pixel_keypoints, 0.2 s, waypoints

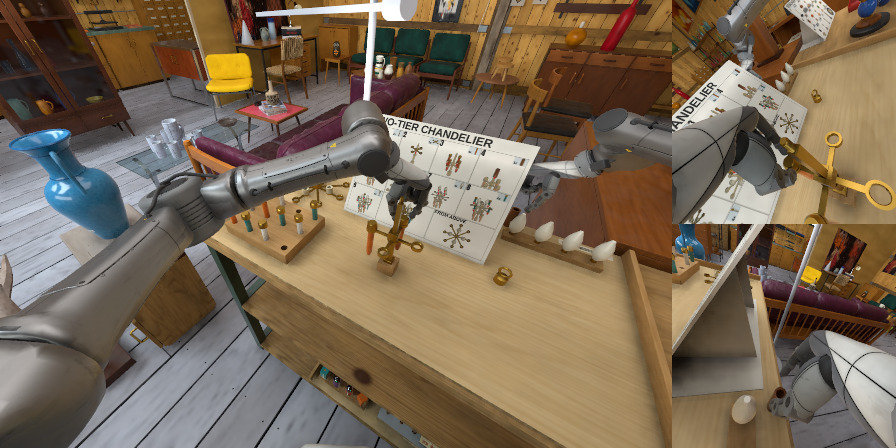R 513 -61 713, -23 79 56, -46 -60 66, 23, tips 14 23 134, 17 78 136, 6 47 80, -11 43 71. L 159 -22 594, 0 74 68, -98 15 -16, 13, tips 15 -31 134, 17 -72 136, 7 -48 68, -11 -47 60. Base. Camera 1335, 0 -74 -68

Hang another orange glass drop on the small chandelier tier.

R711407499690473496673459503t500500500i500500500m500500500r500500500 L571396472552470476568467478t499506501i499495500m500502508r500502505 B500500500
